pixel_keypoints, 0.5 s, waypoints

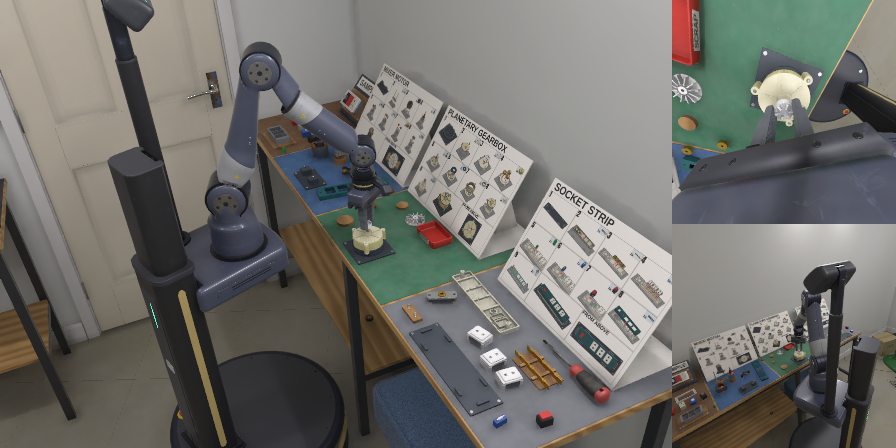R 87 -5 1797, 8 83 56, -52 51 -68, 25. Base. Camera 1088, -8 -83 -55

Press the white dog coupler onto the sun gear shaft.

R527448505532500500528505509 B500500500
